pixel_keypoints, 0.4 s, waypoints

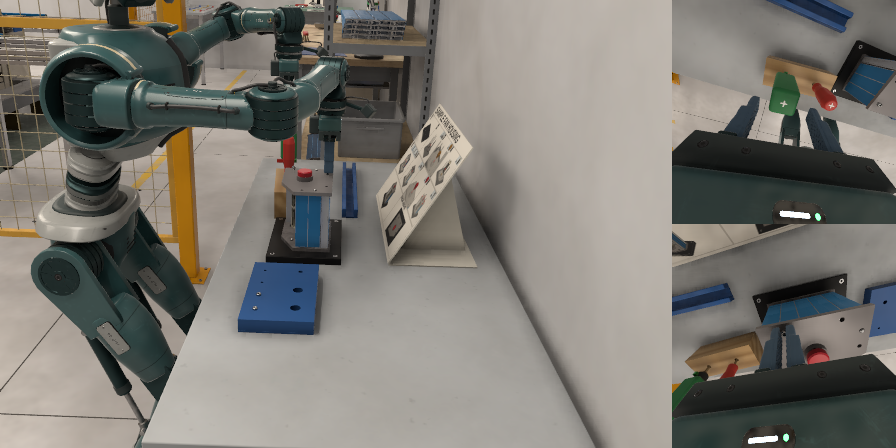R -16 -129 1388, -4 92 38, -1 39 -92, 8. L -120 -298 1574, -4 92 39, 7 39 -92, 66. Base. Camera 1390, 4 -92 -39

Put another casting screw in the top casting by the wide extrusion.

R494335500492412498492417503 L452251500 B500500500
